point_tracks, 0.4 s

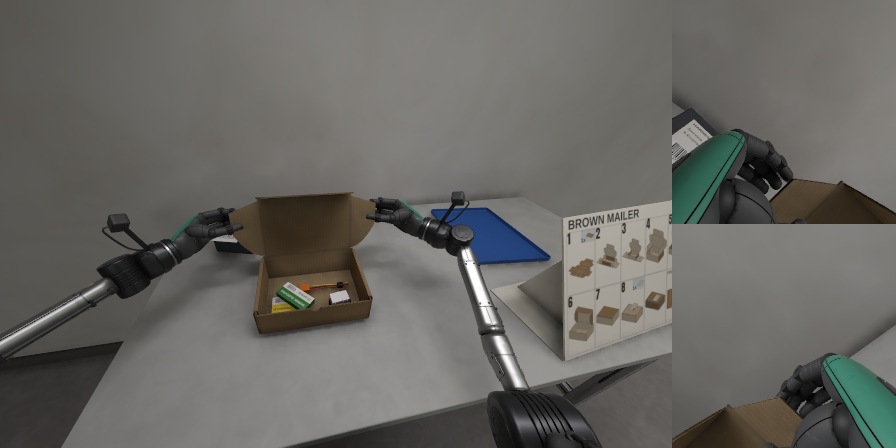R 91 -36 595, -100 -2 -2, -1 -56 83, 38, tips 15 19 125, 21 71 125, 4 72 125, -12 73 122, -28 76 110. L -241 -8 542, 94 -18 30, 35 54 -77, 38, tips 15 -19 125, 21 -72 125, 4 -71 126, -12 -73 122, -27 -74 109. Base. Head -10 26. Camera 1293, 3 -83 -56
0: (414.1, 210.5, 0.597)
1: (370.7, 215.4, 0.571)
2: (367.8, 204.2, 0.618)
3: (0.015, 0.019, 0.125)
4: (0.021, 0.071, 0.125)
5: (0.004, 0.072, 0.125)
6: (-0.012, 0.073, 0.122)
7: (-0.028, 0.076, 0.110)
10: (178.5, 229.0, 0.505)
11: (235.6, 226.3, 0.519)
12: (235.4, 213.6, 0.564)
13: (0.015, -0.019, 0.125)
14: (0.021, -0.072, 0.125)
15: (0.004, -0.071, 0.126)
16: (-0.012, -0.073, 0.122)
17: (-0.027, -0.074, 0.109)
base: (0.000, 0.000, 0.000)
head: (-0.176, 0.453)

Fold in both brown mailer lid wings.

0: (414.1, 210.5, 0.597)
1: (370.3, 213.9, 0.576)
2: (368.1, 205.5, 0.612)
3: (0.015, 0.026, 0.125)
4: (0.021, 0.063, 0.125)
5: (0.004, 0.064, 0.125)
6: (-0.012, 0.065, 0.122)
7: (-0.028, 0.069, 0.110)
10: (178.5, 229.1, 0.505)
11: (235.5, 224.6, 0.525)
12: (235.4, 215.2, 0.558)
13: (0.015, -0.027, 0.125)
14: (0.021, -0.065, 0.125)
15: (0.004, -0.061, 0.126)
16: (-0.012, -0.065, 0.122)
17: (-0.027, -0.065, 0.109)
